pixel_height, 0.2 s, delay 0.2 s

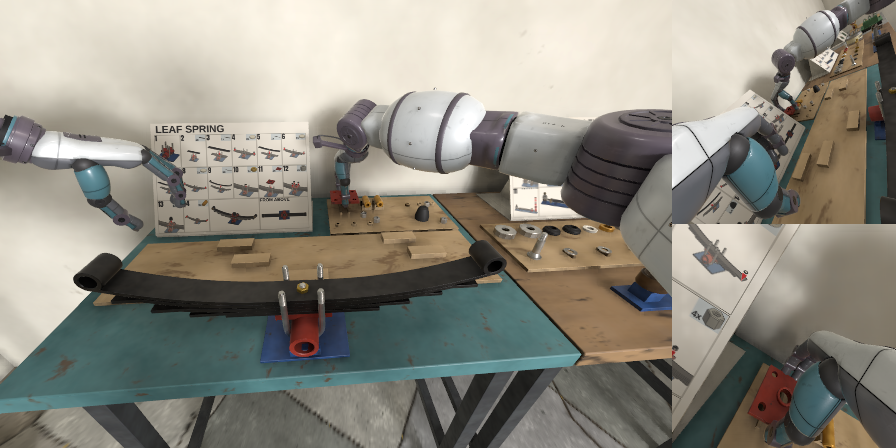R 23 333 735, 0 100 0, -8 0 100, 78, tips 21 7 153, 30 105 155, 6 106 155. L -335 224 426, 19 97 18, -69 26 -68, 57, tips 21 -19 153, 30 -97 155, 6 -96 155. Base. Head -4 31. Camera 393, 0 52 86, 100 0 0

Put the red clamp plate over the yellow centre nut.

R342184100500500500485t502533497i500478498m500489499 L154208169500500500499t500500500i500500500m500500500 B500500500
